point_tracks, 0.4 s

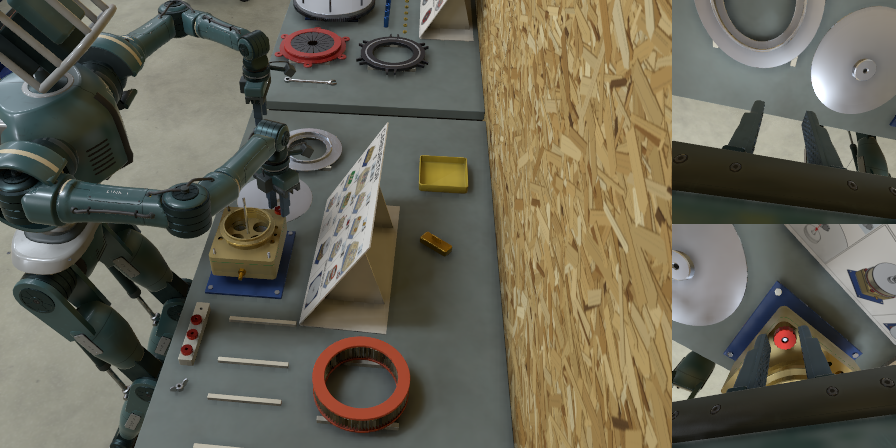R -135 -40 1622, 1 73 69, 72 47 -51, 33. L -199 -287 1824, 1 73 69, -11 68 -72, 43. Base. Camera 2019, -1 -73 -68
0: (274.1, 166.4, 1.540)
1: (270.4, 201.1, 1.636)
2: (285.4, 211.3, 1.609)
10: (256.2, 75.8, 1.742)
11: (257.9, 122.0, 1.802)
12: (262.4, 108.6, 1.847)
base: (0.000, 0.000, 0.000)

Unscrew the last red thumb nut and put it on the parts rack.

0: (274.2, 167.8, 1.543)
1: (271.5, 201.8, 1.640)
2: (284.6, 213.1, 1.610)
10: (256.1, 75.6, 1.742)
11: (257.9, 121.9, 1.801)
12: (262.3, 108.5, 1.847)
